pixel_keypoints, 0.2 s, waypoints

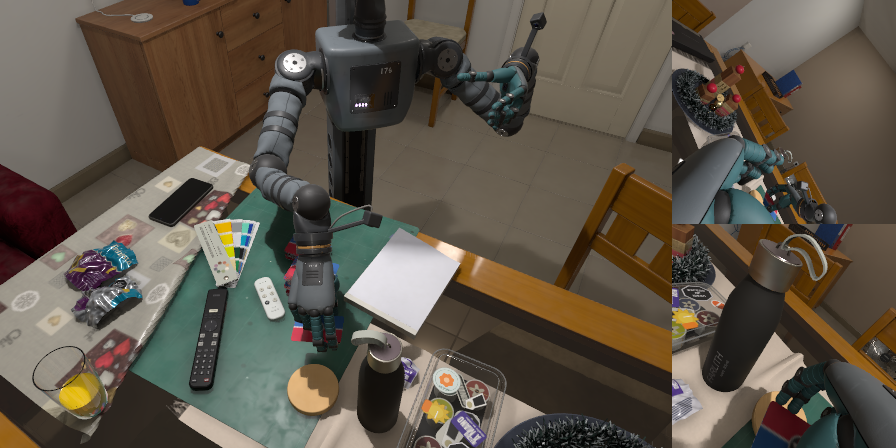R -9 181 798, 15 78 61, -11 63 -77, 56, tips 15 11 124, 24 82 125, 6 82 126, -10 41 64, -22 40 58. L 276 -253 879, -93 22 -31, -37 -71 60, 96, tips 15 12 123, 21 -106 124, 4 -106 125, -13 -107 122, -28 -104 102. Camera 789, -1 -72 -70

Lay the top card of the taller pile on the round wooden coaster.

R479606492495654488489704491t500501500i500500500m500499500r500500500l500500500 L690291500625280500659328500
